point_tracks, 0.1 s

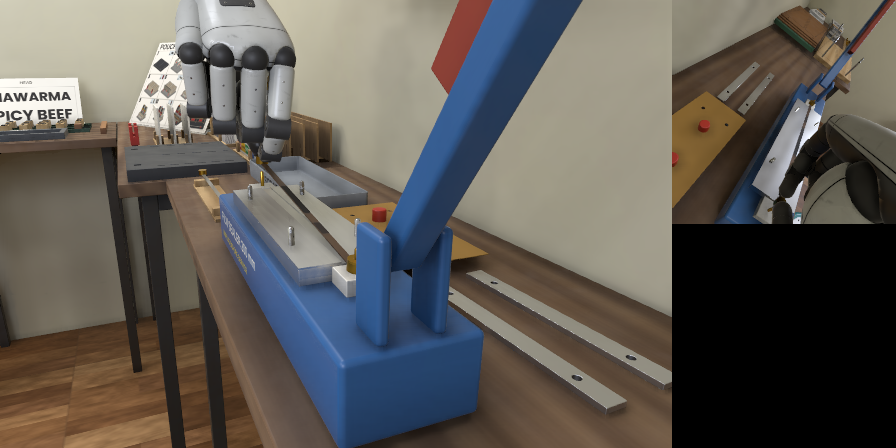R -83 -69 553, -3 93 37, 37 36 -86, 0, tips 24 51 155, 26 79 157, 9 63 92, -14 60 82, -31 58 74. Base. Camera 205, 0 -95 -31
0: (256.5, 43.4, 0.508)
1: (257.2, 157.4, 0.562)
2: (261.7, 162.0, 0.545)
3: (0.024, 0.051, 0.155)
4: (0.026, 0.079, 0.157)
5: (0.009, 0.063, 0.092)
6: (-0.014, 0.060, 0.082)
7: (-0.031, 0.058, 0.074)
base: (0.000, 0.000, 0.000)

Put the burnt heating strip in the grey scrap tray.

0: (253.3, 43.0, 0.507)
1: (253.9, 157.3, 0.560)
2: (258.6, 162.0, 0.543)
3: (0.024, 0.054, 0.154)
4: (0.026, 0.075, 0.155)
7: (-0.030, 0.058, 0.074)
